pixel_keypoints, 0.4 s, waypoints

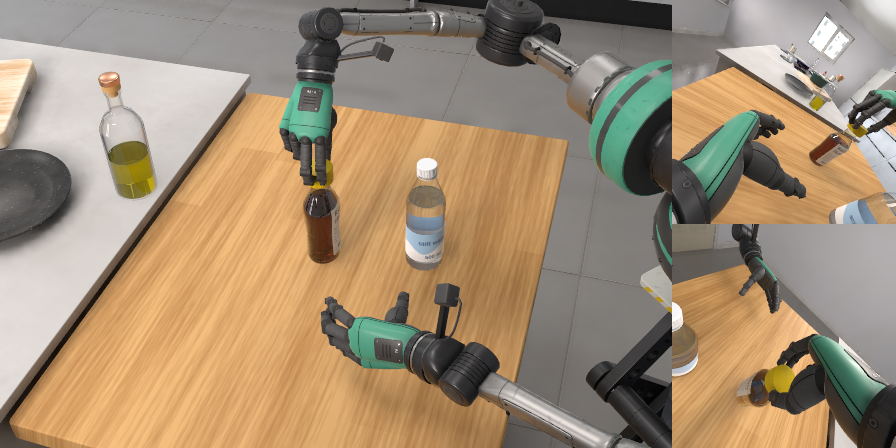R -24 -89 1363, 5 74 67, -23 66 -72, 40, tips 15 17 124, 24 70 126, 6 74 125, -10 43 56, -22 42 51. L 45 114 1240, -8 -37 93, 99 -11 5, 92, tips 15 7 125, 21 -100 126, 4 -100 125, -13 -101 122, -28 -101 104. Camera 1028, -5 -75 -66

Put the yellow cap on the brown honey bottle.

R480330507489411502482436510t501509499i499496499m500496499r500500500l500500500 L541677500566609500494622500t500500500i500500499r500500500l500500500
